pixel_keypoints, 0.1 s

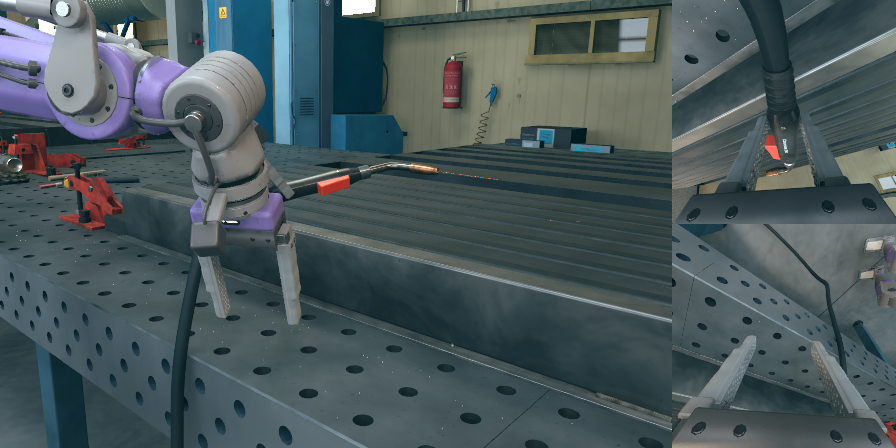R -85 91 634, 7 82 57, -98 -6 21, 70. L -102 -70 1117, 54 65 54, -42 -35 84, 39. Camera 420, 1 -97 -23

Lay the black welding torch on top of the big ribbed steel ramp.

R395482536456619530376610532 L420372541455435525458440555
